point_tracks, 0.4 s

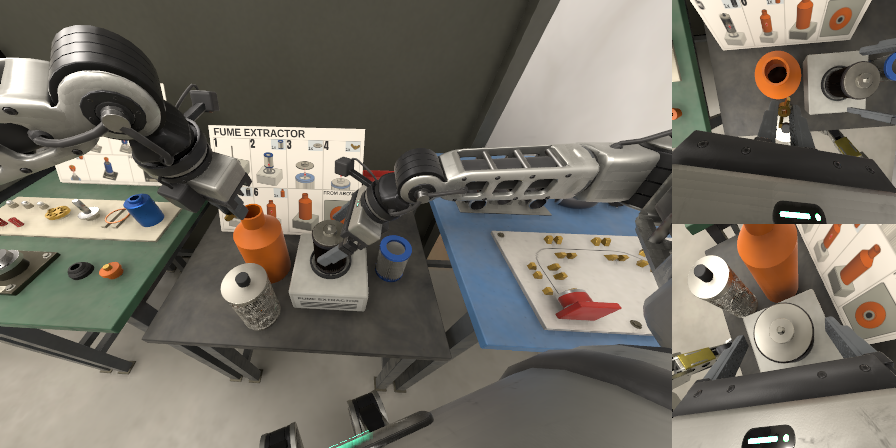R -7 25 457, -59 44 68, 23 -71 67, 108. L -169 -25 368, 4 40 92, 94 31 -17, 17. Base. Head -17 47. Camera 521, 0 -69 -73
0: (373.2, 206.6, 0.376)
1: (323.3, 261.2, 0.414)
2: (338.7, 214.0, 0.500)
10: (184.8, 160.1, 0.258)
11: (242.1, 211.3, 0.365)
12: (222.9, 204.7, 0.371)
base: (0.000, 0.000, 0.000)
head: (-0.303, 0.814)

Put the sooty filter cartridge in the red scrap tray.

0: (363.3, 213.5, 0.392)
1: (316.0, 265.3, 0.431)
2: (332.2, 218.9, 0.516)
10: (184.7, 159.7, 0.258)
11: (237.6, 209.6, 0.366)
12: (227.1, 206.0, 0.369)
